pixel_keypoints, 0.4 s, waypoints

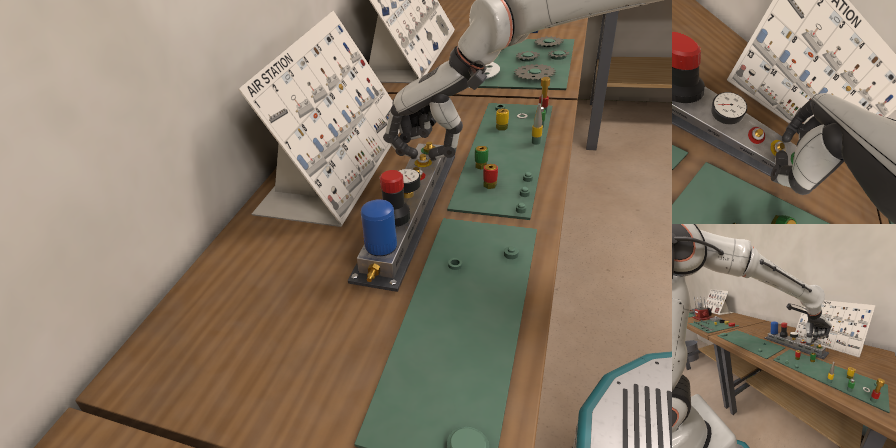R 171 -129 1097, 13 80 58, -92 -12 37, 10, tips 24 44 155, 25 85 156, 10 63 90, -14 61 80, -31 59 72. Base. Camera 598, -13 -80 -58

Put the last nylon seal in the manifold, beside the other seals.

R583316500594402499577400501t500496500i499506500m500499515r500495512l502497511 B500500500
